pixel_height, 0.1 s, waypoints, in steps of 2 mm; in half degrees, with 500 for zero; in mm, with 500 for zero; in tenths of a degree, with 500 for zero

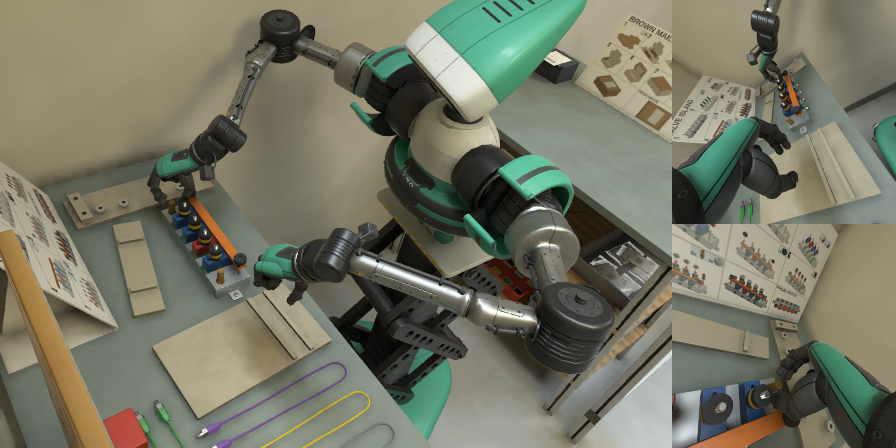R -223 877 949, -5 100 2, -100 -5 3, 27, tips 15 26 124, 23 68 125, 7 68 125, -10 40 64, -21 39 56. L 33 789 650, -2 100 0, 72 1 -69, 34, tips 15 -23 124, 23 -71 125, 6 -71 125, -10 -40 66, -21 -39 60. Base. Camera 1801, 11 68 72, 99 -16 0

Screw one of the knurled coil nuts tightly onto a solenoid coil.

R172185477500500500503t500498500i500501500m500501500r500500502l500499503 L281289506500498500499t500500500i500500500r500500500l500500498 B500500500
